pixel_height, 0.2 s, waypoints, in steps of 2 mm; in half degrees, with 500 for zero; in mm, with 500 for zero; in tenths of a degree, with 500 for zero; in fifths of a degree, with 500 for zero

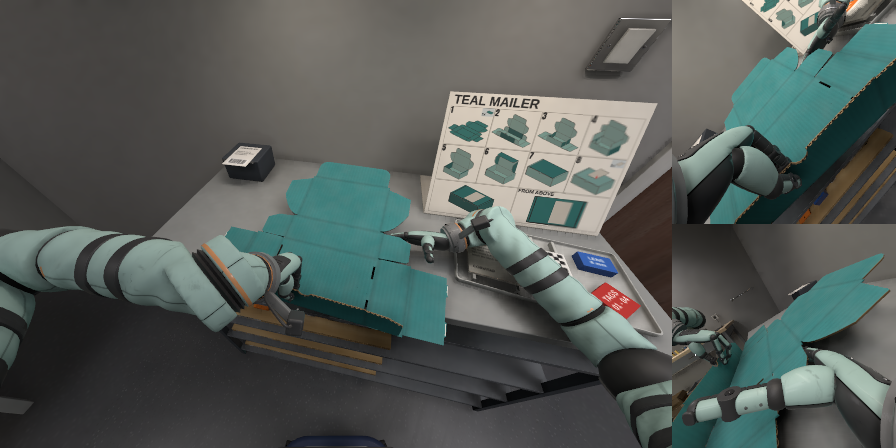R 132 397 269, -66 32 -68, -67 18 73, 81, tips 68 -22 81, 22 120 82, 3 129 86. L -80 378 200, -1 100 -3, -27 -3 -96, 1, tips 13 -29 105, 17 -42 105, 4 -44 104. Base. Head 0 31. Camera 1267, 0 72 70, 100 0 0

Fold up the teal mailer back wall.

R398263435500500500500t500499500i501500499m500500500 L292289445500500500502t501501499i500496500m500497500 B500500500 E499500
